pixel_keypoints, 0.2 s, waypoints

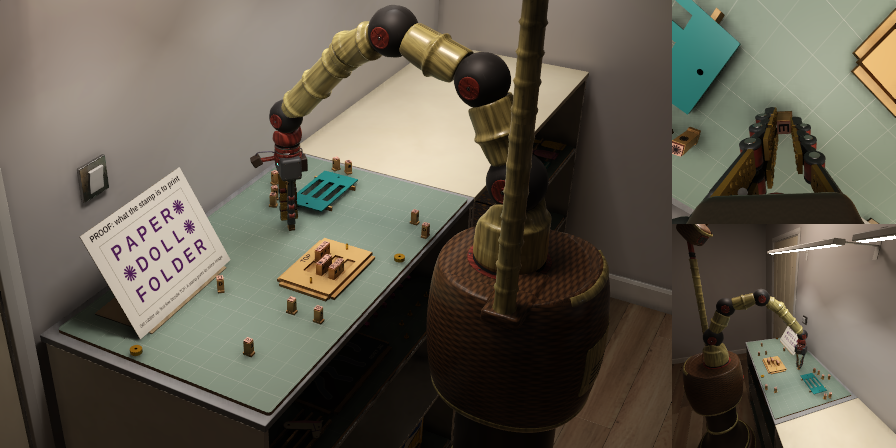R -118 -23 2522, 1 86 51, 25 49 -84, 15. Base. Camera 2228, 0 -86 -51

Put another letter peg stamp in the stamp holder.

R452417498452476497454484499 B500500500
